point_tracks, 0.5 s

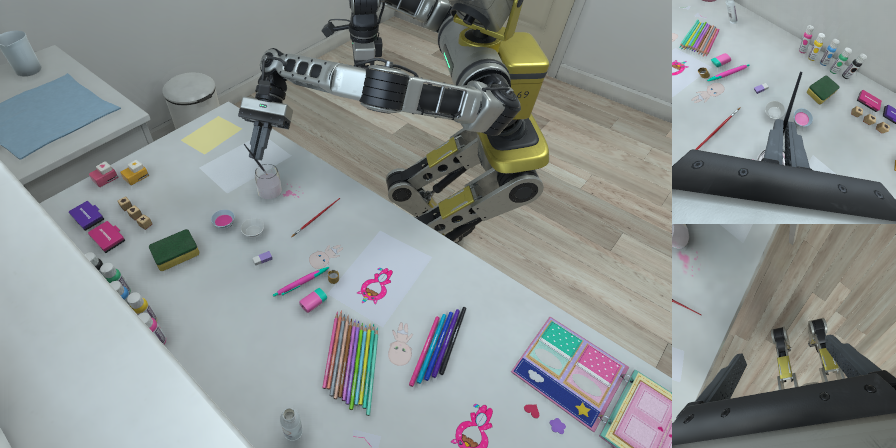R 66 -361 1162, 1 65 76, -3 -76 65, 110. L -183 -161 1045, -23 97 1, -95 -23 21, 5. Camera 837, -1 -65 -76
0: (362.4, 36.6, 1.071)
1: (362.7, 96.4, 1.119)
2: (359.1, 68.4, 1.205)
10: (267.3, 102.2, 1.044)
11: (250.5, 152.0, 1.048)
12: (260.4, 154.1, 1.043)

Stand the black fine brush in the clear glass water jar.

0: (362.6, 36.7, 1.071)
1: (362.8, 96.5, 1.120)
2: (359.2, 68.4, 1.205)
10: (270.4, 115.4, 1.077)
11: (254.1, 163.7, 1.081)
12: (263.8, 165.8, 1.076)
